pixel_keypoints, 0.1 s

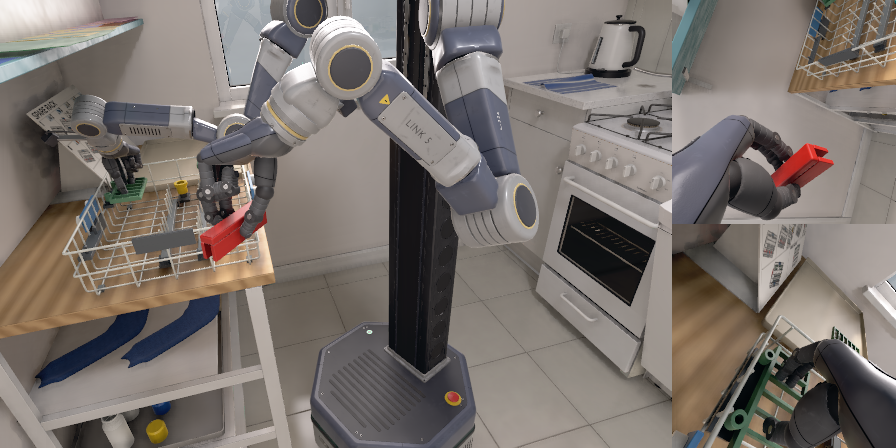R -540 -98 1059, 9 86 51, -27 -47 84, 42, tips 15 19 124, 24 75 126, 6 76 125, -10 43 56, -22 42 51. L -127 -1 516, -17 96 23, 92 24 -30, 15, tips 15 -30 124, 25 -59 126, 7 -61 125, -10 -43 56, -22 -41 51. Base. Camera 1328, -6 -86 -50

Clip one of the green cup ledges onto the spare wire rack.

R274377501290449507293439495t502515497i500493499m500493498r500500500l500500500 L410353500405500504392494496t502479493i497512495m499509496r500500500l501500500 B500500500
